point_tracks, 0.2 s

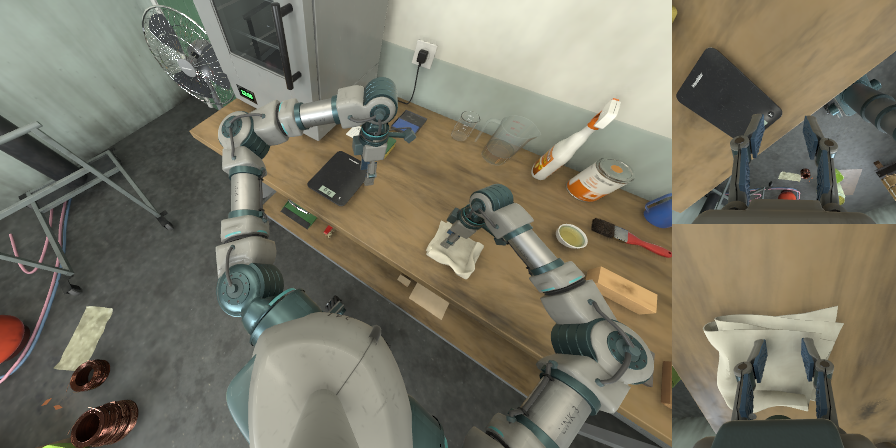R 365 46 724, 0 45 89, 59 -72 37, 42. L 90 -147 646, 0 46 89, 14 88 -45, 48. Base. Camera 1589, 0 -46 -89
0: (467.4, 219.9, 0.617)
1: (444.0, 244.4, 0.713)
2: (451.8, 230.1, 0.736)
10: (372.0, 139.2, 0.540)
11: (368.5, 181.5, 0.631)
12: (363.7, 163.2, 0.662)
base: (0.000, 0.000, 0.000)

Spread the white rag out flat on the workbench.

0: (466.7, 220.3, 0.621)
1: (443.5, 244.7, 0.716)
2: (451.2, 230.5, 0.739)
10: (372.0, 139.2, 0.540)
11: (368.5, 181.4, 0.631)
12: (363.7, 163.2, 0.662)
